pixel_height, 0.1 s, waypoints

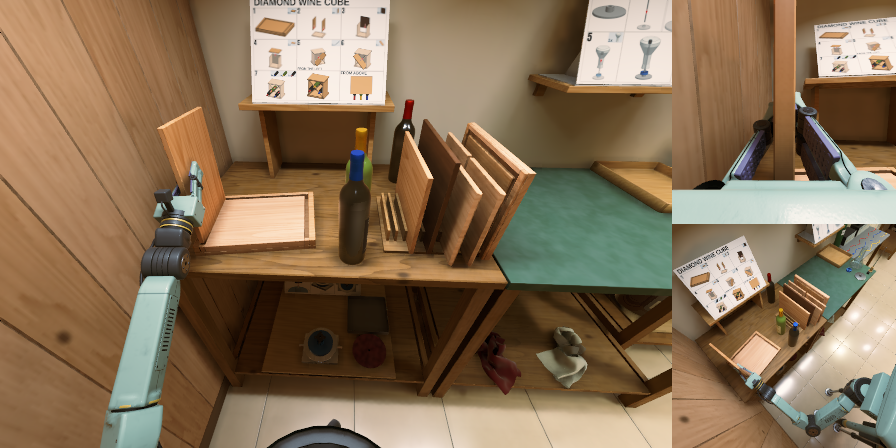R -367 302 586, -8 -37 93, 100 2 9, 12. Base. Camera 509, 0 63 78, 100 0 0

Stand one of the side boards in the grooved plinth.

R189175201508499499488
